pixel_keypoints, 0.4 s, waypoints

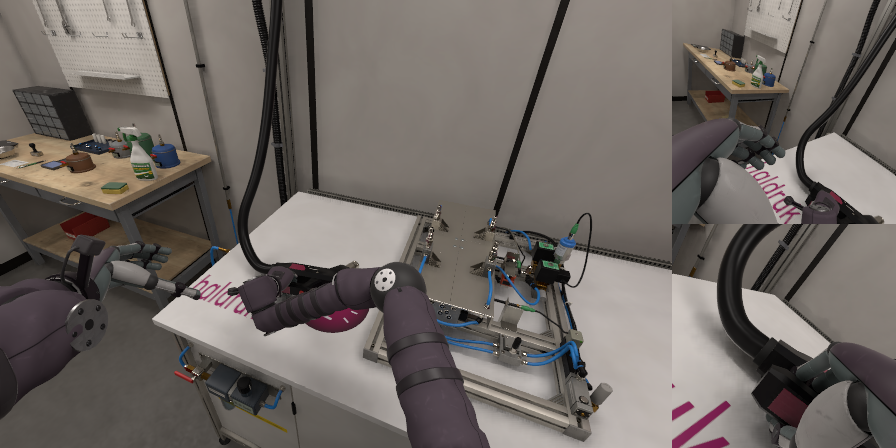R -178 223 1006, 5 63 77, 17 -77 62, 0, tips 16 44 136, 22 50 139, 4 43 137, -12 46 136, -28 59 120. L -271 83 534, 57 19 80, 69 42 -59, 114, tips 15 24 137, 21 -109 141, 4 -109 141, -13 -110 136, -28 -111 118. Camera 757, 0 -84 -55

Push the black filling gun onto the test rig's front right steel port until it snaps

R436563490t503525487i497483492m501495498r500499500l501498500 L259562501
